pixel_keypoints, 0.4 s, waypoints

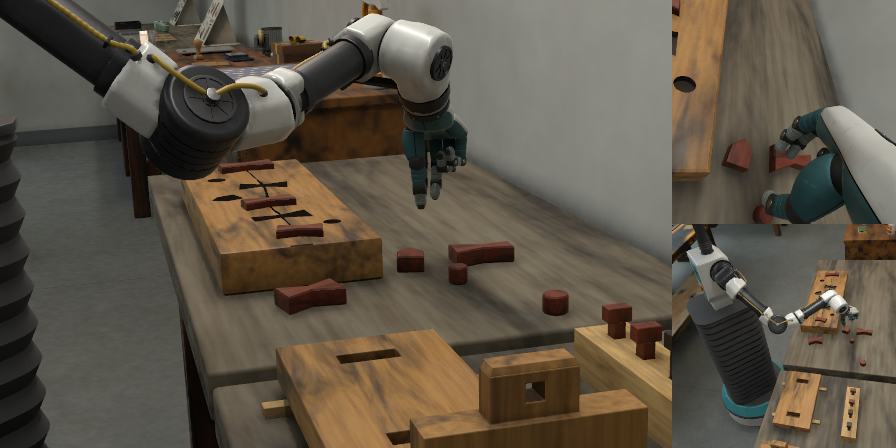R 119 -41 1483, 4 97 24, 26 -24 94, 43, tips 15 18 124, 23 75 126, 6 76 125, -10 40 66, -21 39 59. Base. Camera 443, -5 -97 -24

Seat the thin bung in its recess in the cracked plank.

R617375484612517483624498486t500500500m500501500r500500499l501500500 B500500500
